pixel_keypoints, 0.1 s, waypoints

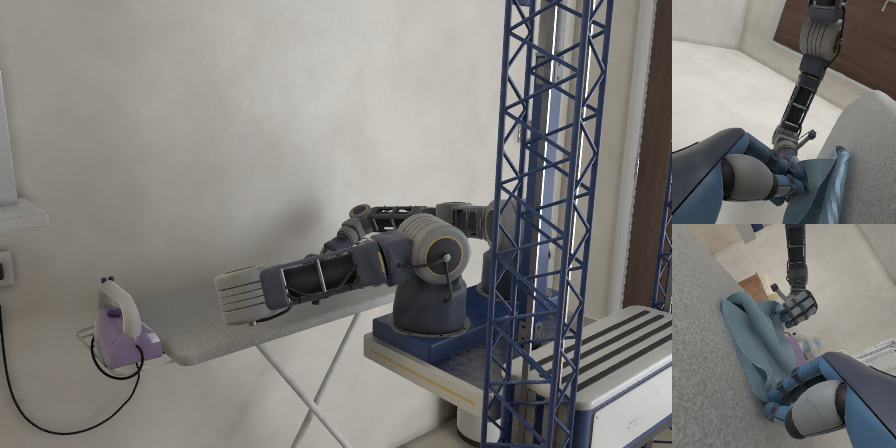R -26 138 1863, -42 91 -4, -38 -22 -90, 0, tips 13 34 103, 17 46 104, 4 48 104, -10 45 102. L -33 141 1697, 29 48 83, -41 85 -34, 0, tips 11 -35 105, 18 -41 105, 4 -39 106, -10 -38 103. Camera 1498, 0 -97 -25

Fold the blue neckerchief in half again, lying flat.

R506512498492569502488567496t500492501i500507501m500505501r500509500 L472549500485583500488573500t503484495i498508497m500505498r500500500
